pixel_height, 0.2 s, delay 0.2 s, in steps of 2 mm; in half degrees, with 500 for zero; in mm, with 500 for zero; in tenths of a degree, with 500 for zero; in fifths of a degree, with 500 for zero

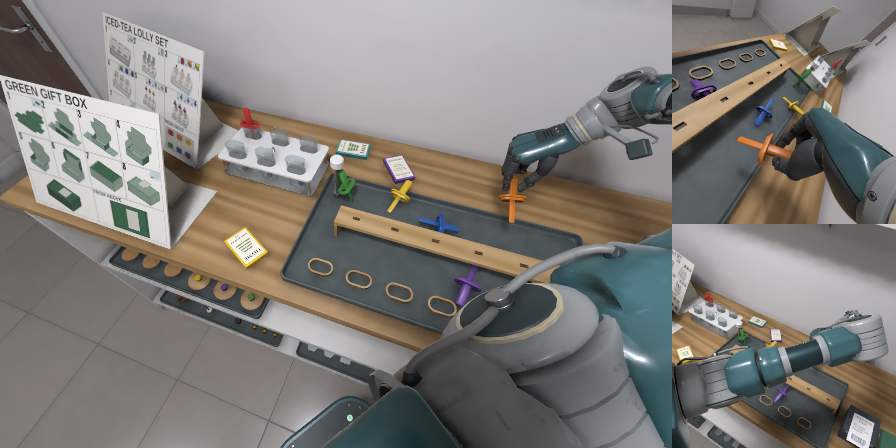R 375 469 433, 0 100 -5, -99 0 15, 6, tips 15 30 125, 16 58 126, 7 45 63, -10 43 57, -22 41 52. Base. Head -34 54. Camera 1479, 0 82 58, 100 0 0

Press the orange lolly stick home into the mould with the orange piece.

R508183505503500502494t501510498i501490497m500500500r500500500l501499501 B500500500
